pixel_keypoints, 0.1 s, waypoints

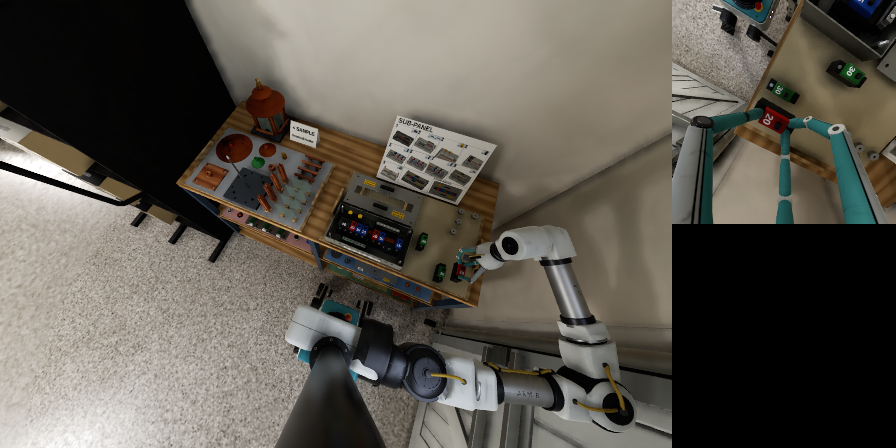R 476 157 839, 0 37 93, 39 -86 34, 30, tips 0 -41 200, 8 8 201, -9 7 200. Base. Camera 990, -1 -37 -93

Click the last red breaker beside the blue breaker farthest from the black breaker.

R615522497599543500601530494t500526495i488482492m511483493 B500501500
